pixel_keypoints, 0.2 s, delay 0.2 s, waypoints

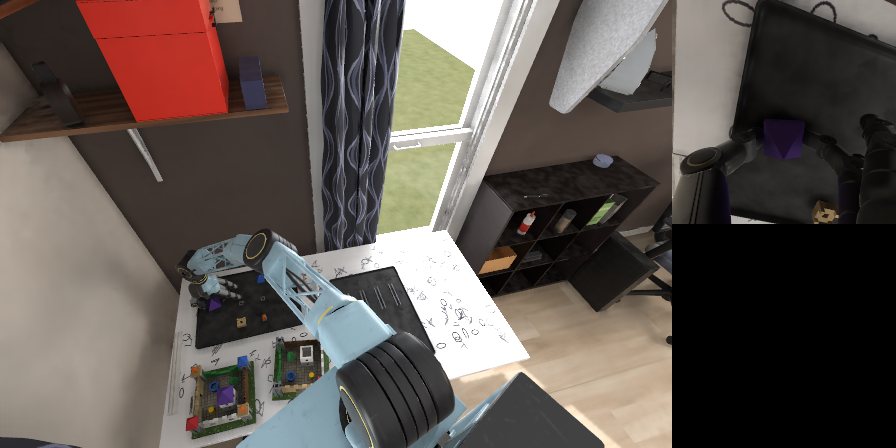R -539 342 1339, 1 69 72, 88 -35 33, 46, tips 0 -37 175, 30 105 171, 0 33 178, -30 106 172. Base. Camera 1230, 0 -69 -72

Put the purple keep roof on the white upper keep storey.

R367586481369612484381606480t500514497i500494504m500477493r500502499 B501500500
